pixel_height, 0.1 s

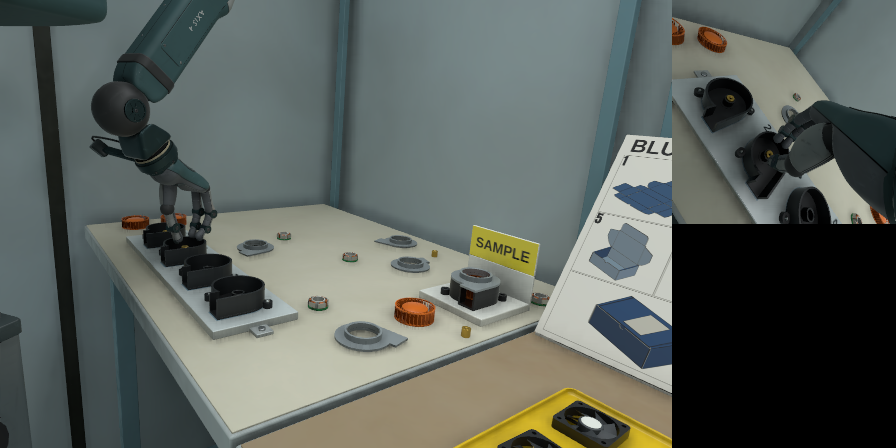R -245 230 797, 0 100 1, 60 -1 80, 21, tips 15 30 125, 24 64 126, 6 66 126. Base. Camera 286, 1 24 97, 100 -5 0

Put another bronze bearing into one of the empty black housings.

R203222073500507500502t500498500i500501500m500500499 B500500500
